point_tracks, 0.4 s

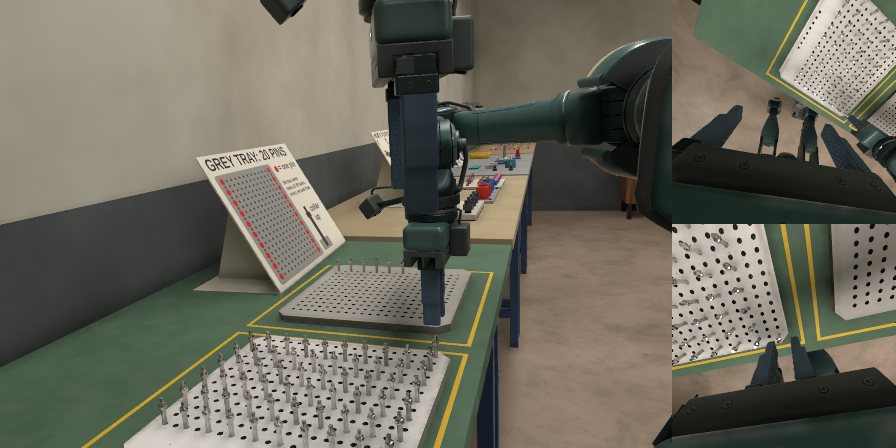R 125 111 675, 7 98 20, 35 -21 91, 20. L 56 -31 394, 7 98 19, 3 -20 98, 110. Base. Camera 319, -7 -98 -19
0: (430.2, 217.7, 0.651)
1: (430.2, 315.8, 0.657)
2: (436.0, 304.5, 0.693)
10: (403.5, 11.7, 0.371)
11: (402.1, 172.8, 0.458)
12: (420.8, 194.4, 0.331)
base: (0.000, 0.000, 0.000)

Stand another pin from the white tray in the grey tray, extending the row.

0: (431.5, 225.1, 0.645)
1: (431.3, 324.2, 0.649)
2: (437.2, 312.5, 0.686)
10: (403.6, 11.9, 0.371)
11: (402.2, 172.9, 0.458)
12: (421.0, 194.7, 0.331)
